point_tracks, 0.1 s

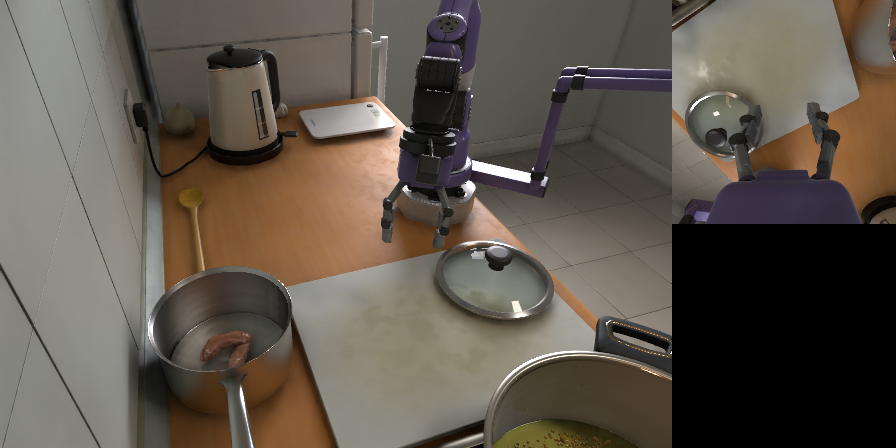R 103 17 648, -9 93 35, -99 -12 6, 56. Camera 543, -1 -81 -59
0: (426.0, 146.9, 0.606)
1: (440.5, 239.0, 0.646)
2: (383.8, 232.3, 0.651)

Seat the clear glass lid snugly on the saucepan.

0: (456.7, 141.8, 0.625)
1: (474.1, 229.6, 0.667)
2: (418.9, 227.9, 0.667)
